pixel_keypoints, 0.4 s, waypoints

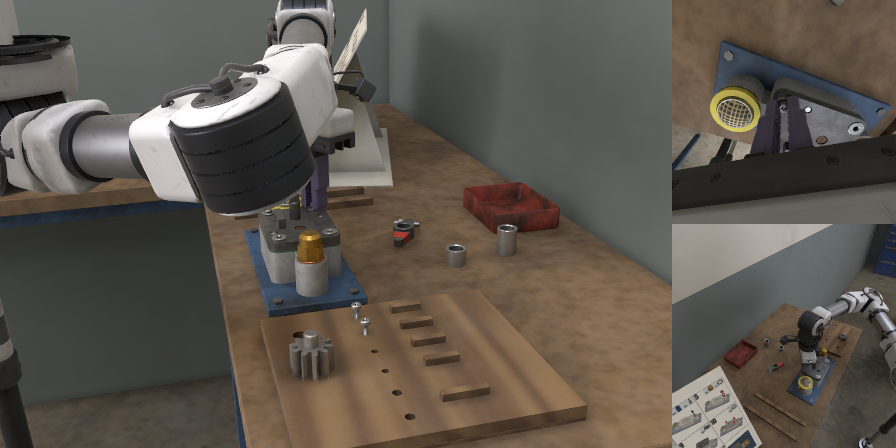R -29 -34 937, 3 93 36, 73 22 -65, 10. Base. Camera 383, -3 -93 -36

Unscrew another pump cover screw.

R473327501469462489484459512
